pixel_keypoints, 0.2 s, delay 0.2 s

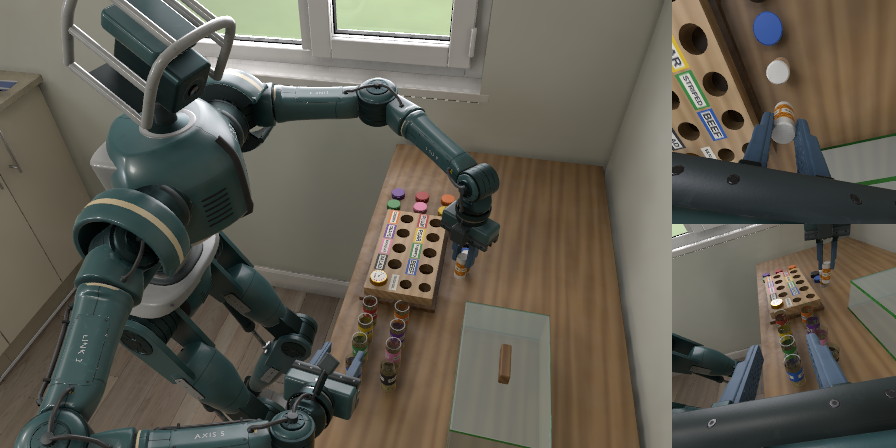R 11 223 933, 34 -35 87, 94 20 -29, 48. L 275 73 1179, 2 73 69, 71 47 -53, 24. Base. Camera 1752, -5 -74 -67

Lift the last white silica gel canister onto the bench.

R479759500487685500524701500 L635508525632571529624564518 B500500500
